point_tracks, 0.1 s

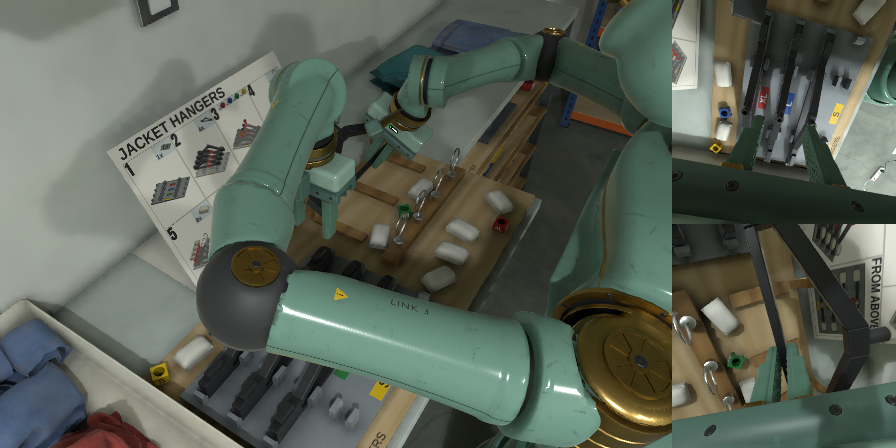R 71 -122 1047, -36 48 80, -76 -65 5, 8. L -32 -3 813, 1 73 69, 84 37 -40, 42. Base. Camera 807, -1 -72 -69
0: (403.1, 116.3, 0.951)
1: (379.3, 162.0, 1.046)
2: (367.8, 152.2, 1.048)
10: (309.4, 153.4, 0.731)
11: (330.9, 229.1, 0.801)
12: (295.1, 213.4, 0.826)
base: (0.000, 0.000, 0.000)

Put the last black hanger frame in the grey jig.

0: (403.8, 147.1, 0.928)
1: (363.5, 176.6, 1.024)
2: (356.7, 168.0, 1.020)
10: (298.7, 111.0, 0.737)
11: (320.6, 189.8, 0.807)
12: (285.4, 175.1, 0.832)
